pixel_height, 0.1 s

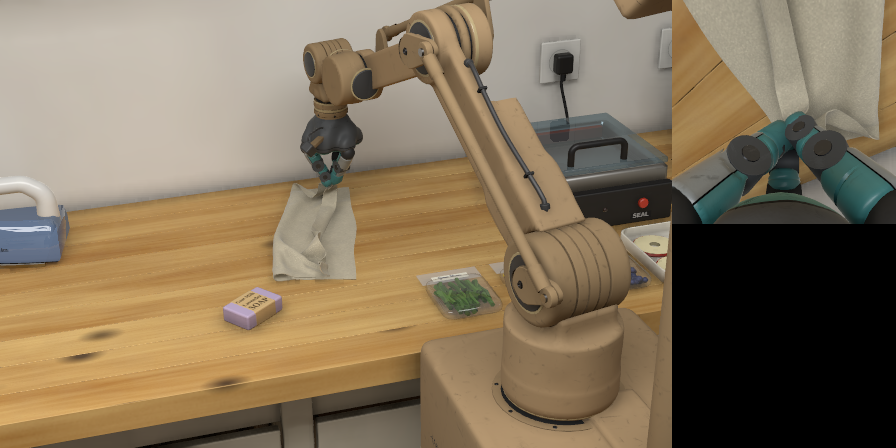R -33 816 1859, 0 100 1, -59 -1 81, 0, tips 0 -3 115, 10 6 120, -10 6 120. Camera 885, -2 44 90, 100 4 0

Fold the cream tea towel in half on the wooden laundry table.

R325166085502506502512t500516485i475485474m525485474
